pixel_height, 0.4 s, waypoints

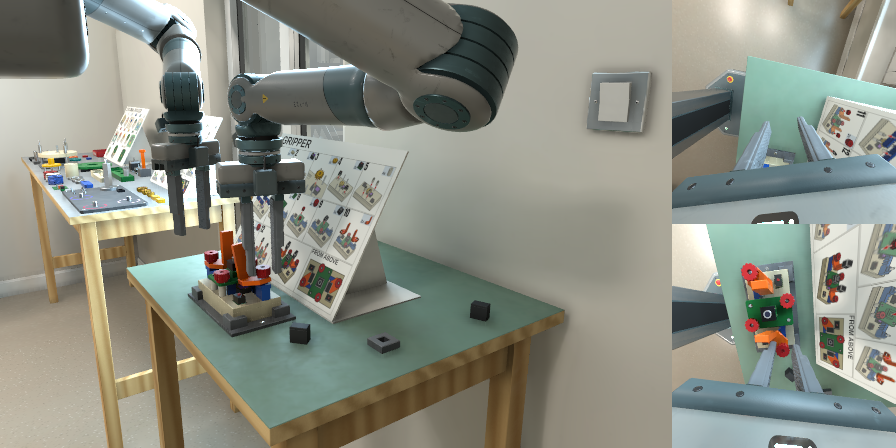R -116 276 788, 0 100 0, 94 0 33, 29. L -287 268 1006, 0 100 0, 58 0 81, 50. Base. Camera 367, 0 25 97, 100 0 0

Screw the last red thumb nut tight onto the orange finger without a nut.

R264265091500398500500 L191225100 B500500500
